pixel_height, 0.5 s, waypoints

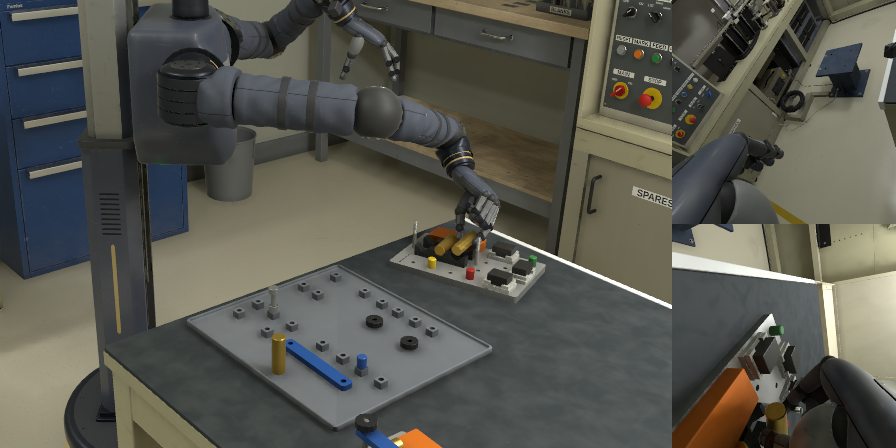R 285 742 1625, -29 79 -53, 88 0 -48, 8, tips 21 30 124, 15 60 126, 7 45 63, -10 43 56, -22 41 51. L 93 546 2090, 0 100 0, -100 0 -3, 96, tips 15 12 123, 21 -106 124, 4 -106 125, -12 -107 122, -28 -104 102. Base. Camera 802, 1 41 91, 100 -3 0

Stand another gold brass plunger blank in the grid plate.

R468241053500500500492t497523492i503479491m500500500r500500500l500500500 L368075256 B500500500
